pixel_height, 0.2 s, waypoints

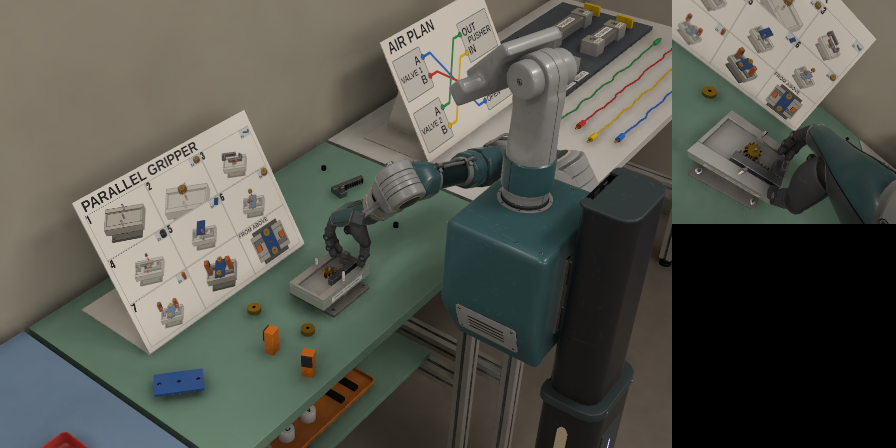R 20 1100 1422, 0 100 -1, -77 1 64, 45, tips 15 17 125, 24 77 126, 7 77 126, -10 41 63, -22 40 57. Base. Camera 1162, 0 59 81, 100 0 0

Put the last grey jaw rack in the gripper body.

R347245078501501500501t500500500i500500500m500499500r500500501l500500501 B500500500
